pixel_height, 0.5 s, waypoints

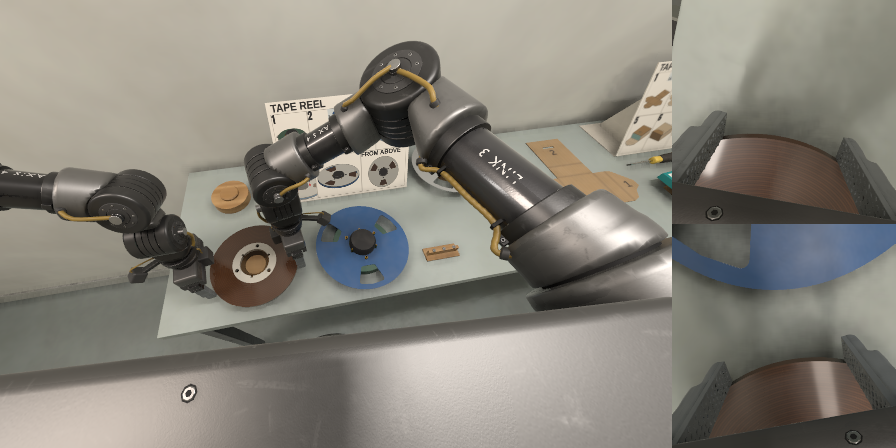R -107 583 288, 2 100 1, 34 0 -94, 90. L -324 584 208, -1 100 0, -35 0 94, 90. Base. Head -6 58. Camera 639, 0 85 53, 100 0 0

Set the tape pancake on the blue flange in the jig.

R295247060499500502499 L209274059500501499499 B500500500
